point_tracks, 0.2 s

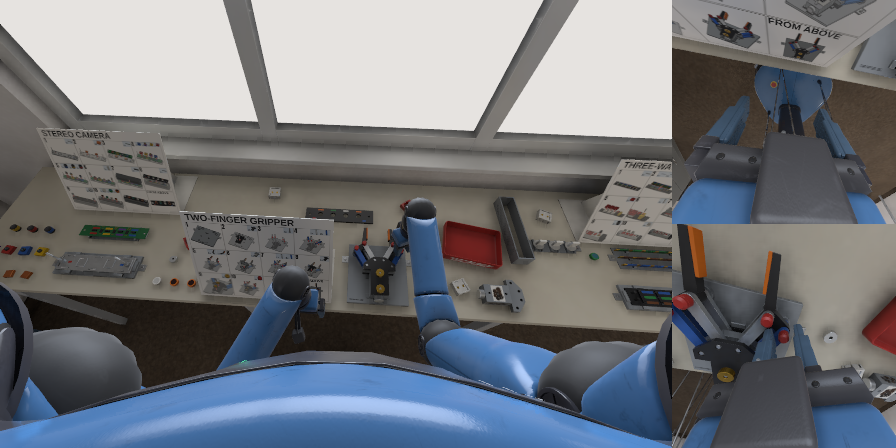R 218 84 907, 0 51 86, 93 -31 19, 28. L -92 239 760, 0 52 86, 100 6 -4, 94. Base. Camera 886, 0 -51 -86
0: (409.7, 230.5, 0.804)
1: (394.6, 250.8, 0.902)
2: (407.6, 246.1, 0.911)
10: (296.5, 297.1, 0.657)
11: (322.4, 310.8, 0.758)
12: (281.4, 308.0, 0.762)
base: (0.000, 0.000, 0.000)

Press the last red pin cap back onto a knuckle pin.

0: (409.5, 230.4, 0.804)
1: (394.9, 250.6, 0.903)
2: (407.4, 246.0, 0.911)
10: (296.5, 297.0, 0.657)
11: (322.4, 310.8, 0.758)
12: (281.4, 308.0, 0.762)
